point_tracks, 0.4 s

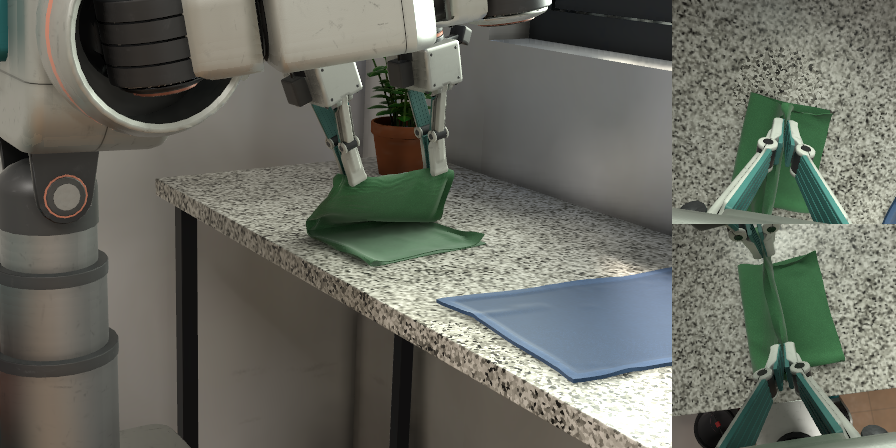R 22 -72 1535, 29 84 45, 54 24 -80, 3. L 142 -89 1613, 14 92 37, 54 24 -80, 3. Camera 443, 3 -96 -26
0: (325.2, 91.9, 1.482)
1: (346.4, 168.7, 1.545)
2: (355.7, 172.1, 1.526)
10: (424.5, 80.9, 1.568)
11: (438.7, 162.9, 1.604)
12: (428.8, 159.7, 1.622)

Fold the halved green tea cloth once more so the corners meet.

0: (347.7, 152.8, 1.448)
1: (368.9, 229.4, 1.510)
2: (377.6, 233.1, 1.493)
10: (448.7, 139.0, 1.533)
11: (462.9, 221.2, 1.569)
12: (453.9, 217.9, 1.585)
